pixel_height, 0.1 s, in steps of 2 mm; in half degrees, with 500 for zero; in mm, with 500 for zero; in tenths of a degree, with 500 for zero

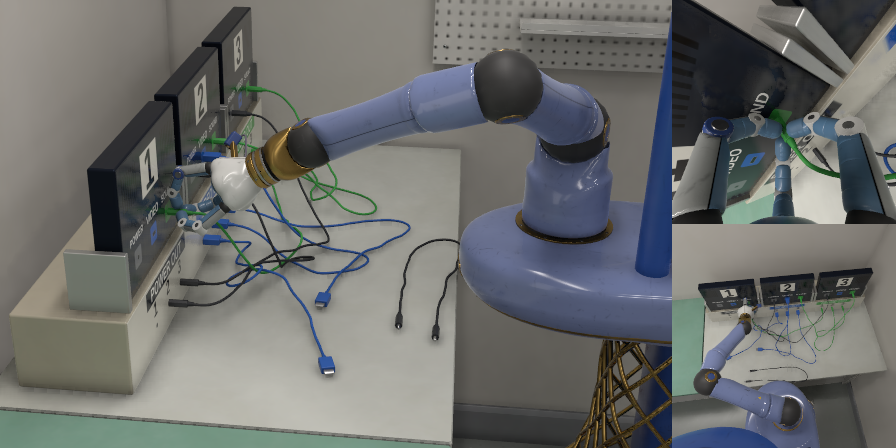R -245 676 1489, -85 51 11, 51 86 -8, 8, tips 0 -11 131, 11 6 131, -12 5 130. Base. Camera 1645, 0 42 91, 100 -1 0

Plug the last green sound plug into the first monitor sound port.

R177212484500500500492t500502500i494498496m507498496 B500500500
